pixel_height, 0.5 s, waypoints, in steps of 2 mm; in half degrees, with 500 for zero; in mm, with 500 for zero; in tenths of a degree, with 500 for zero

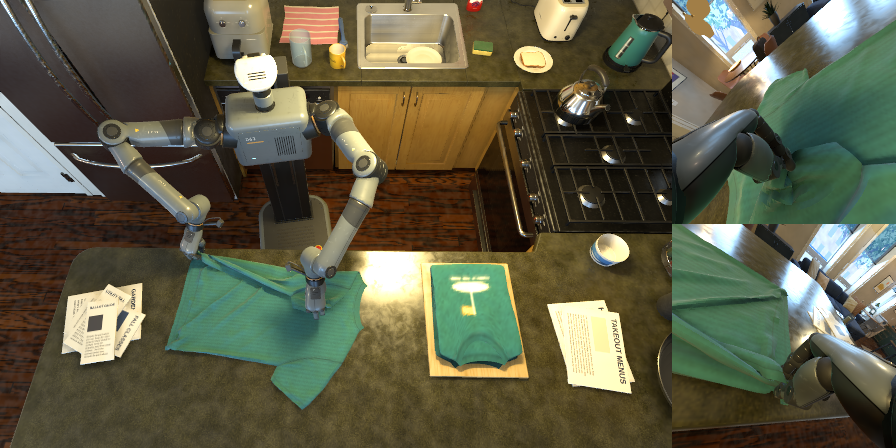R -535 1426 602, 0 100 0, -47 0 -88, 0, tips 16 37 124, 24 52 124, 6 50 126, -14 43 56. L -98 1417 392, 0 100 0, -6 0 100, 0, tips 12 -49 119, 23 -35 118, 6 -64 127, -13 -48 119. Base. Camera 1459, -1 89 46, 100 1 0

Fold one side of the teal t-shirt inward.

R199253017t507541478i498481490m500478486r500499500 L312304024499500500500t510473484i499510494m500519491r500500500 B500500500
